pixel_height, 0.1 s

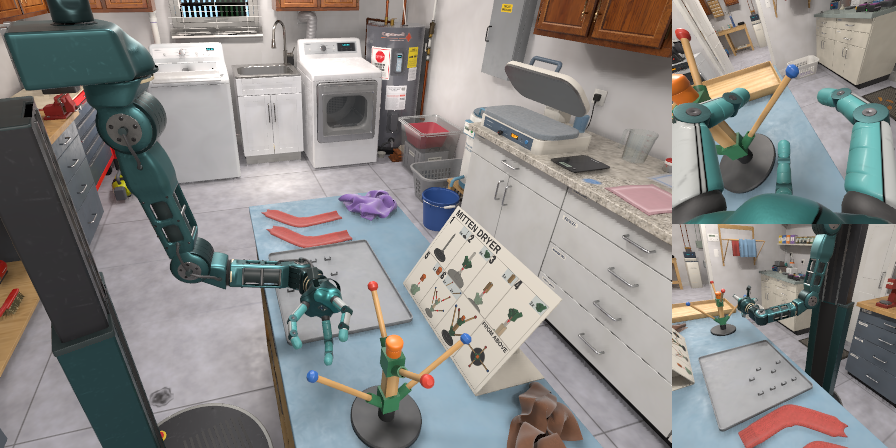R -22 648 585, 5 19 -98, -75 66 9, 89, tips 0 -53 153, 45 26 153, -45 26 153. Base. Camera 834, 0 52 85, 100 -1 0

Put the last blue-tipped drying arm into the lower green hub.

R320341191500500500533t500482500i517510500m483510500 B500500500
